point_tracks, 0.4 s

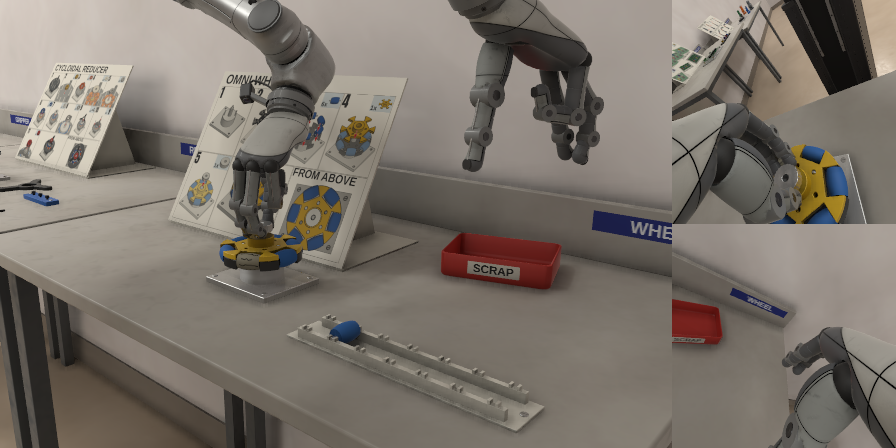R 176 -68 617, 0 96 26, 91 -11 39, 104, tips 9 -10 133, 26 112 135, 7 113 135, -11 43 71. L -100 -1 874, 0 96 28, 35 -26 90, 22, tips 15 -31 134, 26 -70 135, 7 -70 135, -11 -45 62. Camera 1114, 0 -96 -26
0: (531.9, 17.3, 0.585)
1: (467.1, 155.1, 0.593)
2: (572.7, 146.6, 0.641)
3: (0.009, -0.010, 0.133)
4: (0.026, 0.112, 0.135)
5: (0.007, 0.113, 0.135)
6: (-0.011, 0.043, 0.071)
10: (257.0, 132.5, 0.840)
11: (266.9, 218.4, 0.892)
12: (252.5, 226.5, 0.855)
13: (0.015, -0.031, 0.134)
14: (0.026, -0.070, 0.135)
15: (0.007, -0.070, 0.135)
16: (-0.011, -0.045, 0.062)

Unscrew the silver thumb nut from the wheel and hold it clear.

0: (531.6, 17.1, 0.585)
1: (466.9, 155.0, 0.593)
2: (572.6, 146.4, 0.641)
6: (-0.012, 0.043, 0.072)
10: (256.9, 132.1, 0.841)
11: (257.5, 219.5, 0.886)
12: (262.3, 224.6, 0.862)
13: (0.018, -0.059, 0.123)
14: (0.024, -0.056, 0.130)
15: (0.006, -0.056, 0.130)
16: (-0.011, -0.047, 0.060)
